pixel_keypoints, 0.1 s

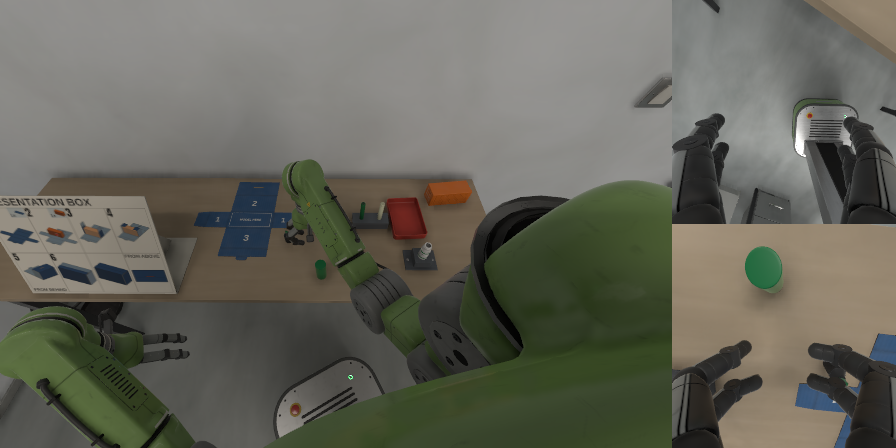R -70 42 790, 1 57 82, -99 11 -6, 59, tips 18 -43 145, 18 32 133, -18 32 133, -18 -32 133. L -421 311 583, 0 56 83, 90 -37 25, 126, tips 18 74 147, 18 -74 147, -18 -74 147, -18 74 147. Base. Camera 747, 0 -56 -83

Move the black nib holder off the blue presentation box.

R454483518471517514448518518t500509489i500498498m500498498r500502498 L275693500346681500277730500 B500500500
